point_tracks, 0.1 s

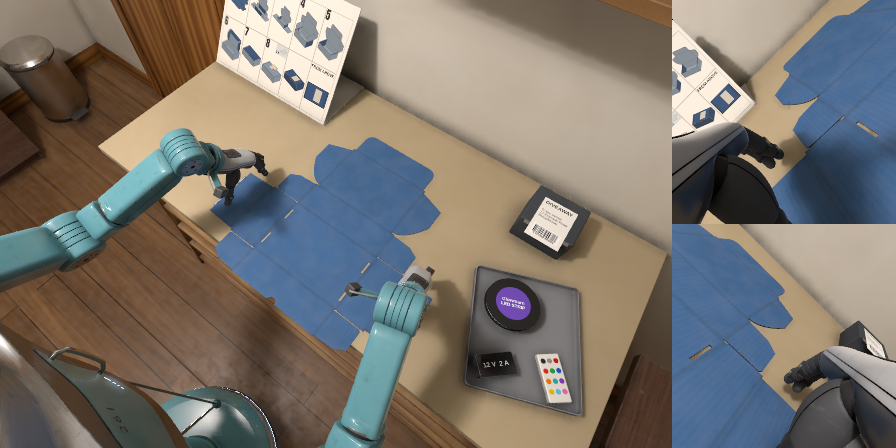R 141 153 818, -4 52 85, 61 -66 44, 96, tips 15 -12 123, 21 106 124, 4 106 125. L -214 -91 951, -4 52 85, -62 66 -43, 96, tips 15 12 123, 21 -106 124, 4 -106 125. Base. Camera 833, 1 -49 -87
0: (416.5, 273.1, 0.716)
1: (388.0, 319.1, 0.793)
2: (418.5, 277.2, 0.844)
3: (0.015, -0.012, 0.123)
4: (0.021, 0.106, 0.124)
5: (0.004, 0.106, 0.125)
10: (236.5, 150.5, 0.849)
11: (227.2, 200.1, 0.926)
12: (262.1, 170.2, 0.976)
13: (0.015, 0.012, 0.123)
14: (0.021, -0.106, 0.124)
15: (0.004, -0.106, 0.125)
base: (0.000, 0.000, 0.000)

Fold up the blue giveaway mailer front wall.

0: (406.4, 267.1, 0.718)
1: (383.7, 315.2, 0.795)
2: (409.2, 269.8, 0.847)
10: (232.6, 158.9, 0.831)
11: (226.8, 206.5, 0.916)
12: (261.0, 176.2, 0.957)
13: (0.015, 0.004, 0.124)
14: (0.021, -0.098, 0.125)
15: (0.004, -0.098, 0.125)
